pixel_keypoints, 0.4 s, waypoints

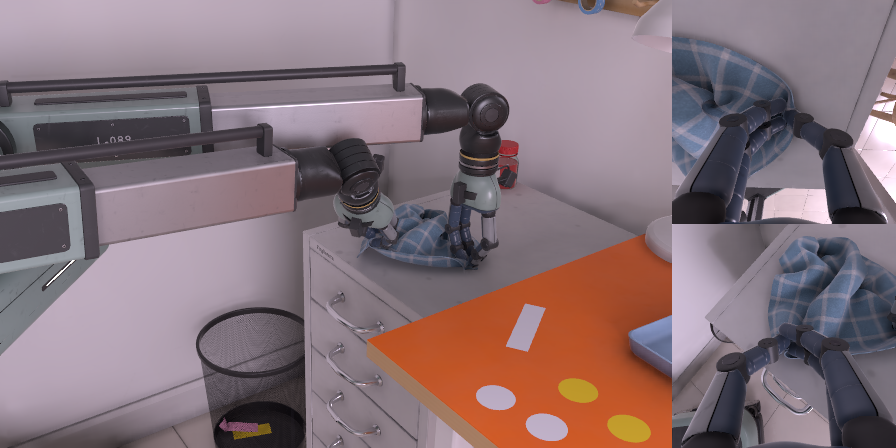R 57 16 1268, 15 38 92, 95 20 -23, 0, tips 0 -2 143, 12 3 146, -12 11 145. L 216 50 1260, 0 90 44, 55 36 -75, 0, tips 0 8 147, 12 -5 148, -12 -5 148. Camera 1271, 0 -90 -44

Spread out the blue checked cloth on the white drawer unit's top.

R520464494523518491535522490t500505498i500493497m500495498 L637438503637546500628539501t500475485i500521488m500520488
